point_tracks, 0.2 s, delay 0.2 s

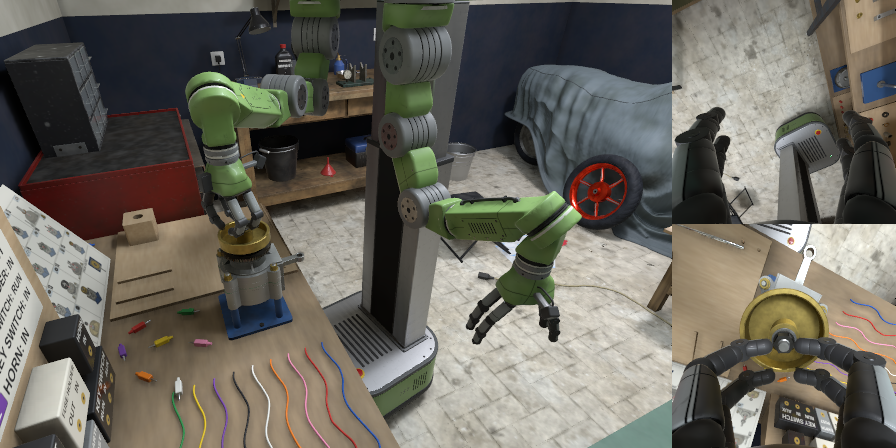R -204 10 777, 1 85 52, 75 34 -57, 21, tips 19 -18 130, 18 18 130, -18 18 131, -18 -18 131. L 345 208 756, 1 85 52, -100 2 -2, 126, tips 18 74 147, 18 -74 147, -18 -74 147, -18 74 147. Base. Camera 645, -1 -85 -52
0: (224.6, 173.4, 0.714)
1: (228.1, 224.6, 0.788)
2: (240.3, 231.6, 0.765)
3: (0.019, -0.018, 0.130)
4: (0.018, 0.018, 0.130)
5: (-0.018, 0.018, 0.131)
6: (-0.018, -0.018, 0.131)
10: (525.8, 281.7, 0.694)
11: (473.7, 330.2, 0.754)
12: (547.3, 328.0, 0.758)
13: (0.018, 0.074, 0.147)
14: (0.018, -0.074, 0.147)
15: (-0.018, -0.074, 0.147)
16: (-0.018, 0.074, 0.147)
base: (0.000, 0.000, 0.000)

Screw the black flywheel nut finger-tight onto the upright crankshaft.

0: (232.2, 174.2, 0.711)
1: (231.0, 230.2, 0.770)
2: (251.3, 228.2, 0.776)
4: (0.018, 0.018, 0.131)
10: (525.6, 281.7, 0.694)
11: (473.5, 330.2, 0.754)
12: (547.1, 328.0, 0.758)
